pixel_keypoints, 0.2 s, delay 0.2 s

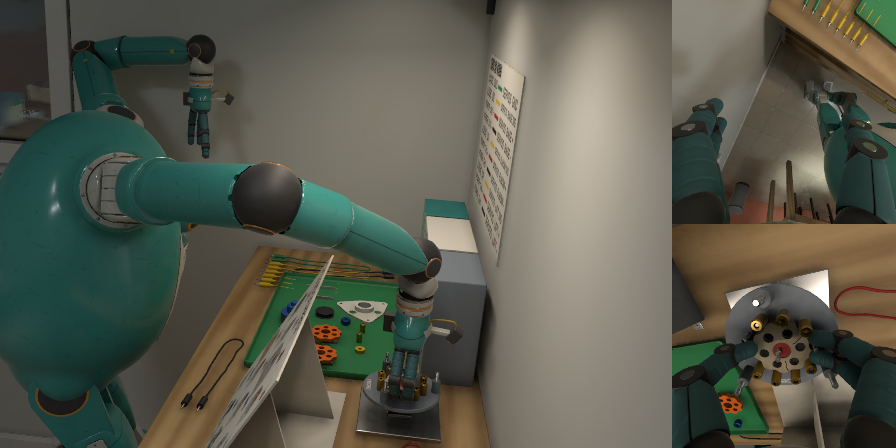R 118 273 1205, -5 92 38, -25 35 -90, 51, tips 0 -36 134, 12 31 132, -12 34 132. L -340 -197 1788, -7 95 31, 34 32 -88, 126, tips 0 75 145, 12 -74 147, -12 -74 147. Base. Camera 691, 7 -95 -31

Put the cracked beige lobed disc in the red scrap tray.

R575626493572706488566733499t500507497i500499500m500495499 L365310500 B500500500
